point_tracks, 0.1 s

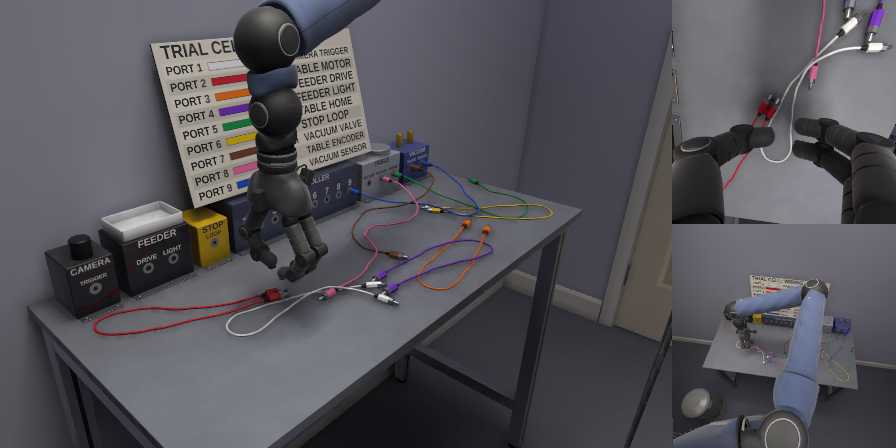R -91 75 873, -2 90 43, 80 27 -54, 20, tips 0 -22 159, 15 21 160, -15 21 160. Camera 505, 0 -91 -41
0: (277.5, 201.5, 0.822)
1: (270.6, 264.7, 0.884)
2: (288.8, 272.5, 0.863)
3: (0.000, -0.022, 0.159)
4: (0.015, 0.021, 0.160)
5: (-0.015, 0.021, 0.160)

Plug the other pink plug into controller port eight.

0: (266.6, 213.9, 0.799)
1: (259.7, 278.6, 0.860)
2: (279.2, 286.2, 0.840)
